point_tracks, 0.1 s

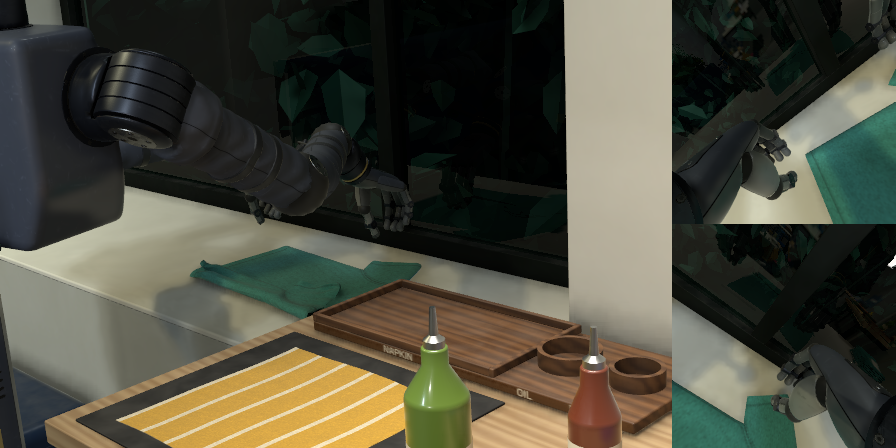R 86 5 2070, 15 93 33, 74 -33 59, 22, tips 15 28 125, 21 65 125, 4 65 125, -12 66 122, -28 68 109. L -135 -19 2213, 12 94 31, -74 30 -61, 22, tips 15 -28 124, 21 -65 125, 4 -65 125, -12 -66 121, -28 -68 109. Base. Camera 652, -7 -96 -27
0: (372.6, 164.6, 2.030)
1: (373.4, 229.5, 2.057)
2: (389.3, 222.1, 2.082)
3: (0.015, 0.028, 0.125)
4: (0.021, 0.065, 0.125)
5: (0.004, 0.065, 0.125)
6: (-0.012, 0.066, 0.122)
7: (-0.028, 0.068, 0.109)
10: (258.3, 155.7, 2.175)
11: (258.8, 216.7, 2.200)
12: (275.3, 210.5, 2.225)
13: (0.015, -0.028, 0.124)
14: (0.021, -0.065, 0.125)
15: (0.004, -0.065, 0.125)
16: (-0.012, -0.066, 0.121)
17: (-0.028, -0.068, 0.109)
base: (0.000, 0.000, 0.000)

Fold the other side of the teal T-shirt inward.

0: (372.3, 164.4, 2.029)
1: (373.1, 229.3, 2.057)
2: (389.1, 221.8, 2.081)
4: (0.022, 0.065, 0.125)
10: (258.5, 155.5, 2.174)
11: (258.9, 216.6, 2.199)
12: (275.6, 210.2, 2.225)
14: (0.021, -0.066, 0.125)
15: (0.004, -0.066, 0.125)
base: (0.025, 0.000, 0.000)
